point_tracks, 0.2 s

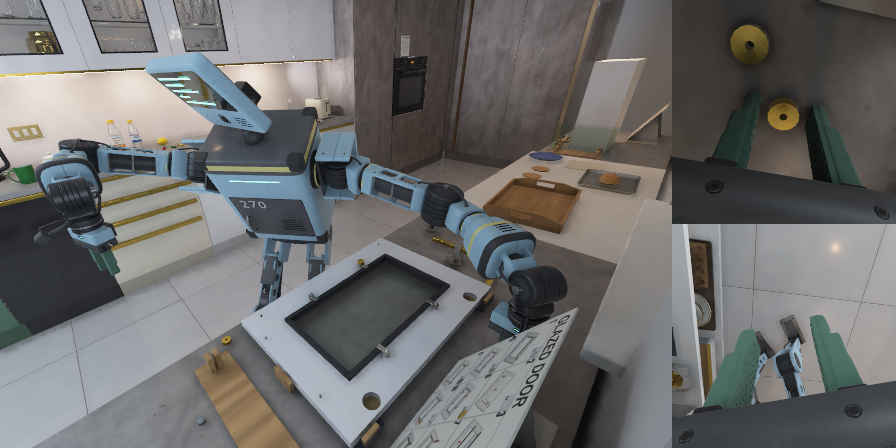R -603 116 797, 5 88 47, -89 -17 42, 40. L 387 299 661, 5 88 47, -66 -33 68, 36. Base. Camera 610, -5 -88 -47
0: (87.9, 227.0, 0.740)
1: (114.4, 269.3, 0.784)
2: (101.3, 264.0, 0.809)
10: (524.0, 319.1, 0.604)
11: (497.6, 351.0, 0.680)
12: (524.4, 367.2, 0.642)
base: (0.000, 0.000, 0.000)

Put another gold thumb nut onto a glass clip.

0: (87.9, 227.0, 0.740)
1: (114.4, 269.3, 0.784)
2: (101.3, 264.0, 0.810)
10: (524.3, 319.1, 0.605)
11: (497.9, 351.1, 0.680)
12: (524.8, 367.2, 0.642)
